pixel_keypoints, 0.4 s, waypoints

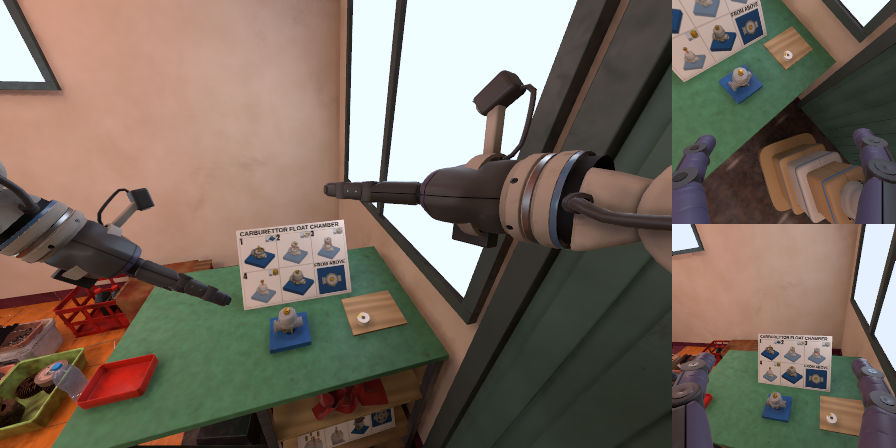R 65 -44 288, -46 -17 87, 89 -7 45, 126, tips 0 -74 146, 0 74 147. L -217 100 335, 44 57 69, 85 -2 -52, 126, tips 0 75 146, 0 -74 147. Base. Head 12 29. Camera 694, 0 -88 -48

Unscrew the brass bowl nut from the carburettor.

R642456504 L261540503 B514523390
